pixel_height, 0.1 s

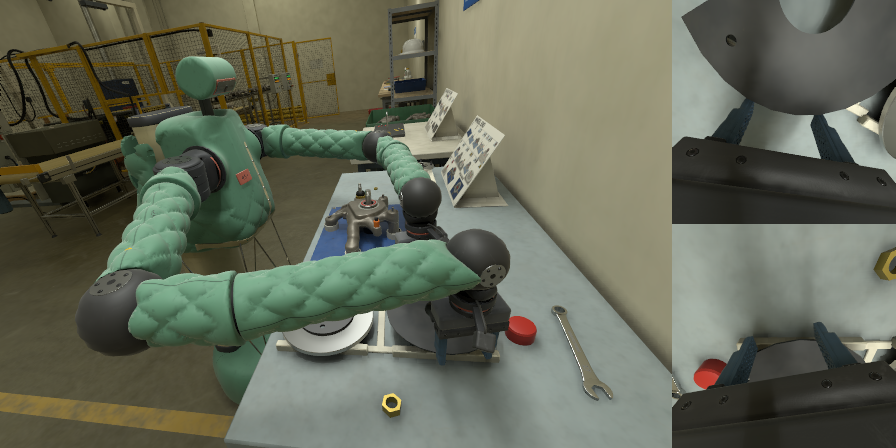R 171 478 376, 0 100 3, -100 0 -6, 72. L 153 479 607, 1 100 -3, -100 0 -9, 72. Base. Camera 535, -6 45 89, 99 12 0

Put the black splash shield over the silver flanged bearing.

R461347059502500500499 L420275059498499500499 B500500500
